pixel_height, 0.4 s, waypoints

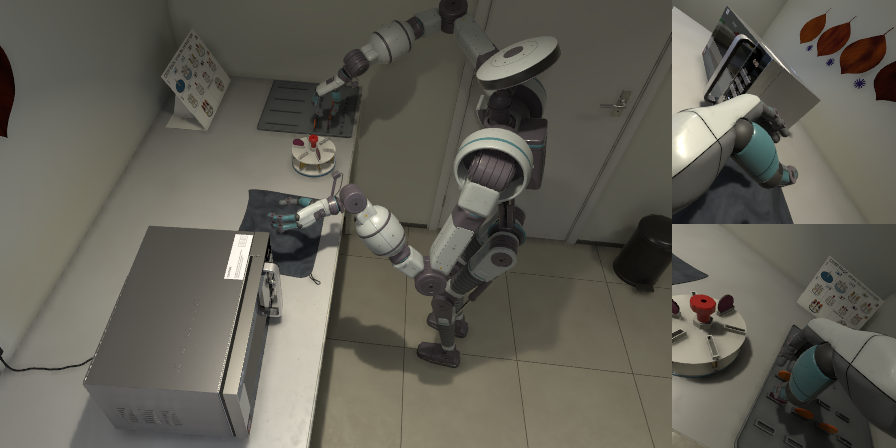R -16 1307 1867, 0 100 -1, -100 0 5, 31, tips 21 32 154, 34 83 155, 9 84 155. L -169 1247 1212, -90 26 36, 37 0 93, 56, tips 21 -20 153, 34 -96 154, 9 -96 154. Base. Camera 1439, 1 73 68, 100 -2 0

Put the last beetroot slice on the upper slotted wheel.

R327115078501508500501t500500500 L278210191500500500501t500499500i500500500m500500500 B500500500
